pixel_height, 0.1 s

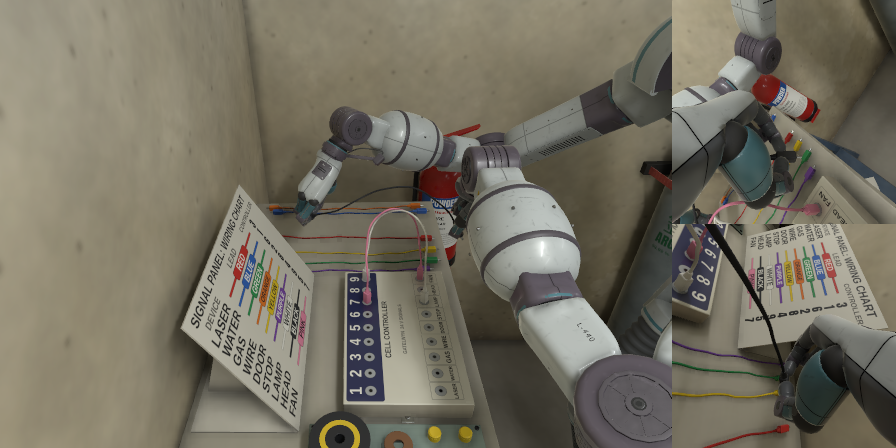R -91 641 973, -31 93 19, -52 0 -86, 1, tips 23 43 133, 27 71 136, 9 56 78. L 246 601 850, -32 94 12, -36 -1 -93, 0, tips 23 -43 133, 27 -72 136, 9 -56 78. Base. Camera 761, -2 56 83, 100 3 0

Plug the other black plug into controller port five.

R313218134490507485499t503510496i501490495m500501499 L456234161502500505500t504482491i504518489m500501501 B500500500
